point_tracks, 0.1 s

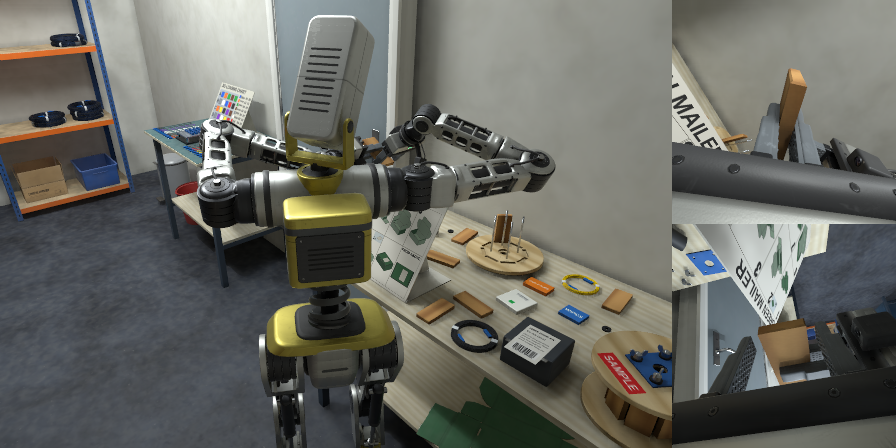R 148 -190 1391, -41 38 83, -79 30 -53, 64. L 122 -223 1418, 79 -29 53, 29 -59 -76, 11. Base. Camera 1620, -2 -89 -46
0: (407.4, 136.6, 1.292)
1: (395.8, 155.2, 1.414)
2: (374.8, 161.7, 1.369)
10: (344.2, 157.4, 1.354)
11: (377.4, 144.9, 1.406)
12: (373.7, 152.3, 1.430)
base: (0.000, 0.000, 0.000)

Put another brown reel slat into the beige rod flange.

0: (407.6, 133.9, 1.288)
1: (396.3, 153.4, 1.410)
2: (375.2, 159.8, 1.365)
10: (344.2, 157.6, 1.355)
11: (376.4, 145.9, 1.412)
12: (374.6, 151.3, 1.426)
